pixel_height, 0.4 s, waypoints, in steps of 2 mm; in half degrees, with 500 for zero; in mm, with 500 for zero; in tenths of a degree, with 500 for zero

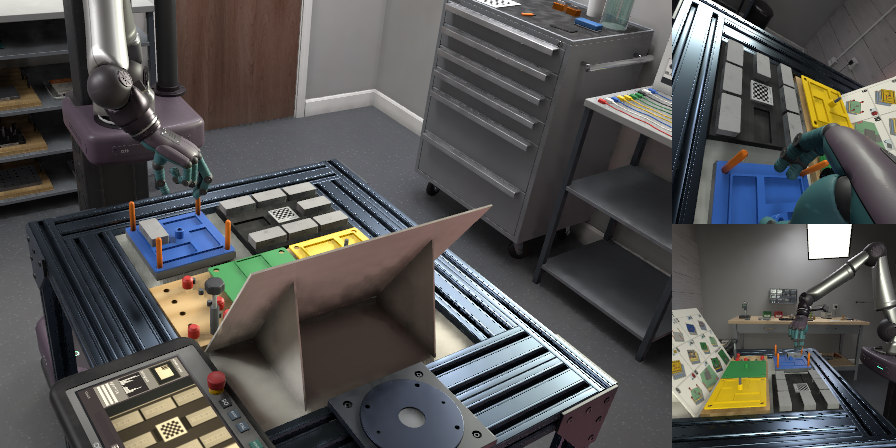R -235 689 1172, 1 100 -1, 100 0 8, 44, tips 15 17 124, 24 76 125, 6 77 126, -10 40 66, -21 39 60. Base. Camera 1643, 5 53 84, 100 -9 0

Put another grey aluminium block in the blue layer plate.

R205180477500556500499t500500500m500500500r500500500l500500500 B500500500
